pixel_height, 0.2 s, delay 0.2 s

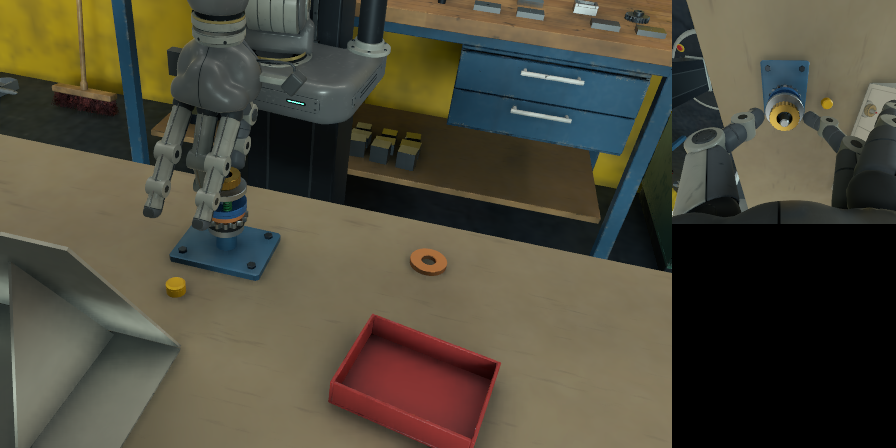R -112 432 696, 0 100 0, -28 0 -96, 53, tips 0 -39 175, 30 125 157, 0 37 178, -30 125 157. Camera 565, 5 59 81, 100 -8 0

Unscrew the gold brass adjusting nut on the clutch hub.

R223168134500594501501t500499500i500500500m500500500r500500501
